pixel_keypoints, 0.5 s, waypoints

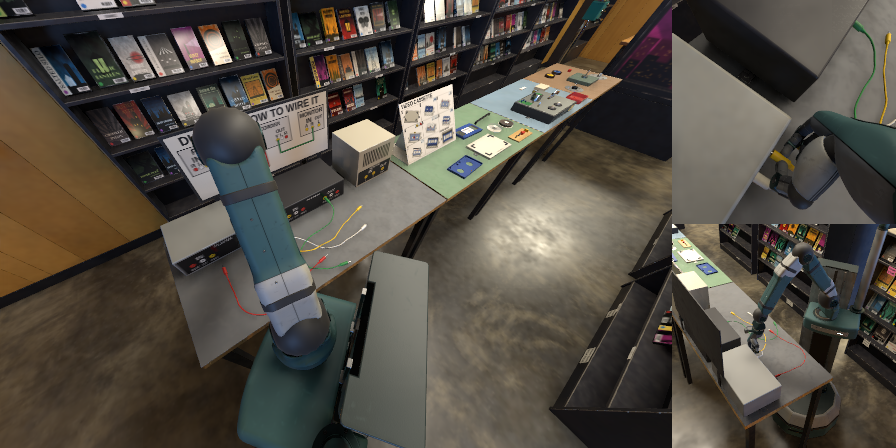R -291 55 873, -56 67 49, 66 1 75, 1, tips 17 35 106, 19 55 108, 7 45 63. Base. Head -75 52. Camera 750, 0 -62 -78

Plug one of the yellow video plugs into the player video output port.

R439491498423520504427518504t502507497i502492496m500500500 B500500500 E501500
